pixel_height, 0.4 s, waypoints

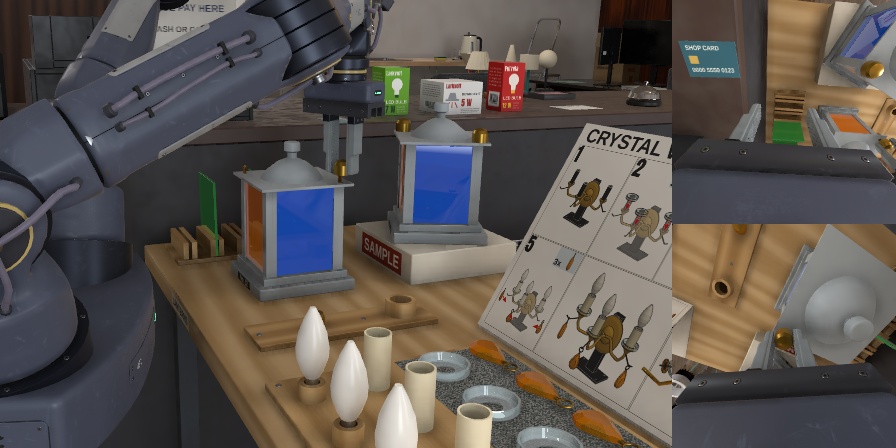R 13 193 1065, 0 100 0, -83 0 56, 24. L 11 100 1357, 0 100 0, 40 0 -92, 60. Base. Camera 382, 0 26 97, 100 -2 0

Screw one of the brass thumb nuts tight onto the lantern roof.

R341164188500500500494 L340083282500499500500 B500500500
